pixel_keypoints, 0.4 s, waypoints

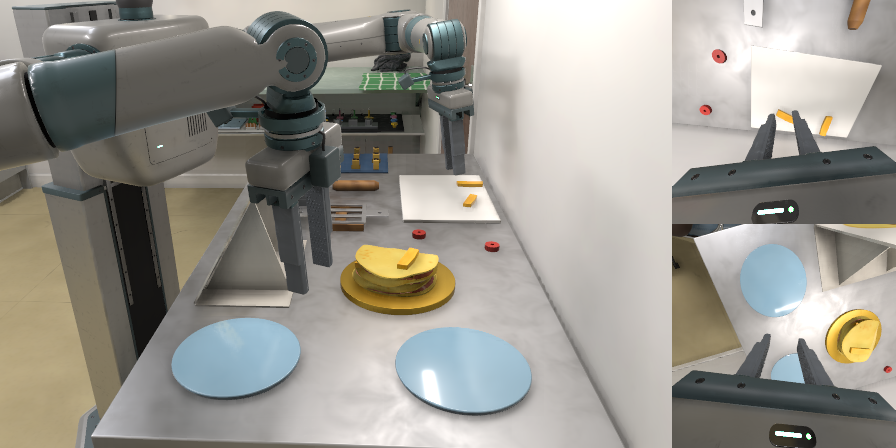R -31 54 686, 7 87 49, 46 -47 76, 50. L 253 -123 1197, 17 90 41, -20 -38 90, 31. Camera 478, -2 -91 -41

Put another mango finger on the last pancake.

R463432501 L622320588626391581628401584
